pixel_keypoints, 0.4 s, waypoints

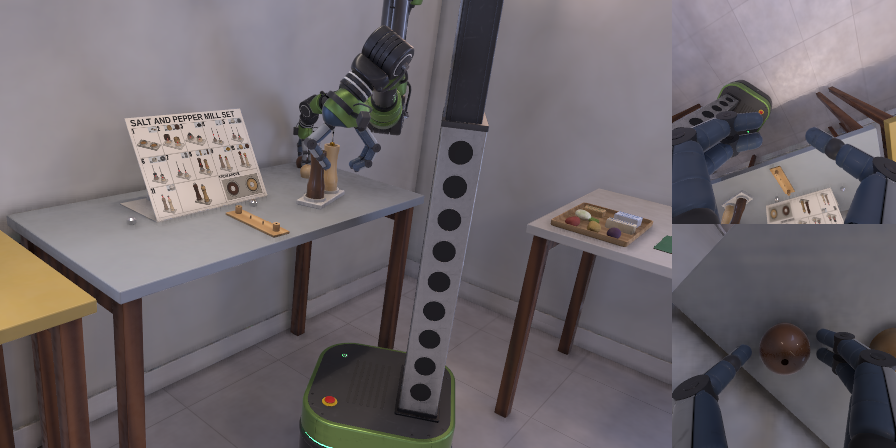R -131 -253 2315, -9 93 34, 32 35 -88, 72, tips 0 -45 146, 12 43 147, -12 44 147. L 9 -105 1130, -9 93 35, -94 3 -33, 42, tips 0 30 129, 12 -29 131, -12 -29 131. Base. Camera 605, 9 -93 -35

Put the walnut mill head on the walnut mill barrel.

R468360501463400498468408503t500505500i500495500m500495500 L509326500488418499519418501t500500500i500500500m500500499 B500500500
